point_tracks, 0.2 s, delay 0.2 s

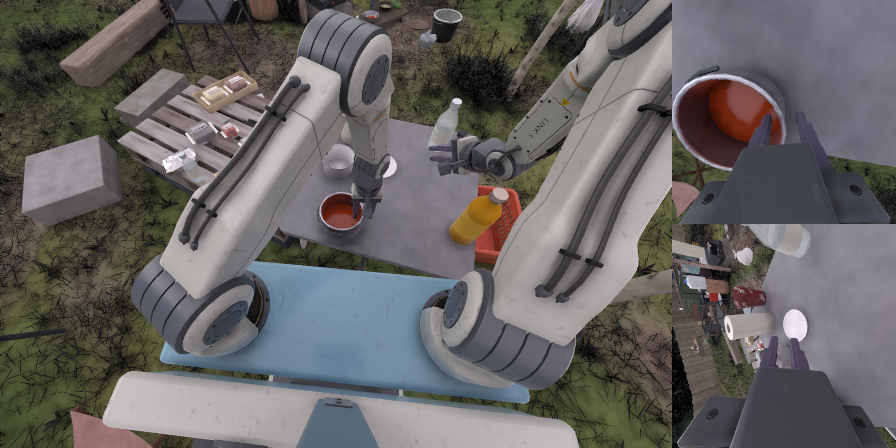R 275 -198 709, -25 -30 92, 22 91 36, 17. L 84 -29 796, 0 47 88, 100 0 0, 36. Camera 752, 0 -47 -88
0: (464.1, 154.6, 0.599)
1: (432.8, 145.6, 0.703)
2: (433.9, 158.8, 0.716)
10: (365.7, 191.7, 0.690)
11: (370.5, 213.8, 0.796)
12: (352.8, 213.9, 0.796)

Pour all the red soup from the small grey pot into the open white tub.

10: (365.7, 193.1, 0.695)
11: (370.5, 214.8, 0.801)
12: (352.9, 214.9, 0.801)
